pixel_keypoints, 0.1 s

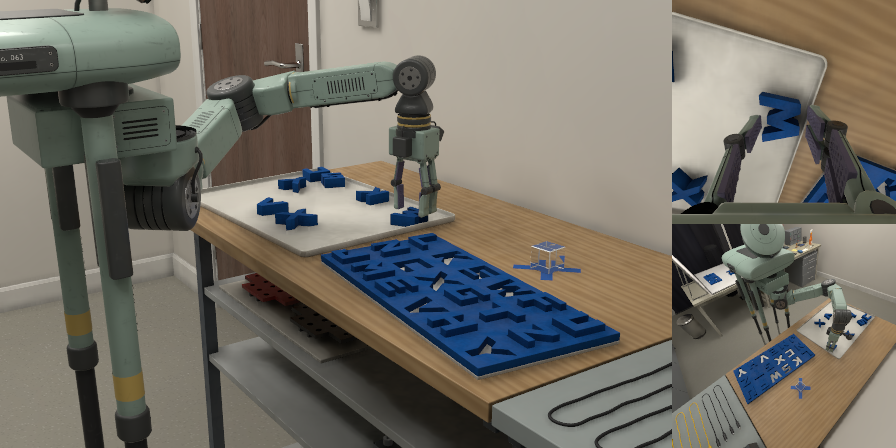R 150 -41 1685, 2 95 30, 75 19 -64, 56. Base. Camera 517, -2 -95 -30

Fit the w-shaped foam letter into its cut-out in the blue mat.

R576384502560469502591480502
